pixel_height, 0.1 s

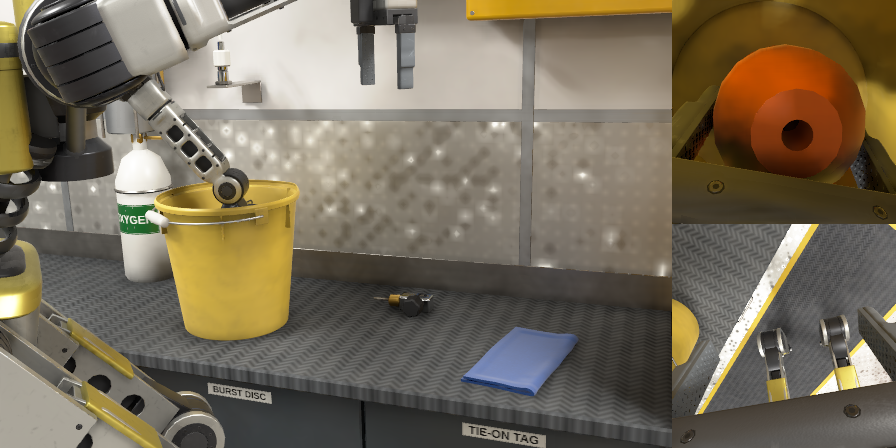R 68 67 1110, 0 100 0, 38 0 -92, 110. L -204 491 1481, 5 100 7, 85 -1 -52, 91. Camera 561, -1 24 97, 100 4 0

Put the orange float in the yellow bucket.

R385077494 L244285069500500500519
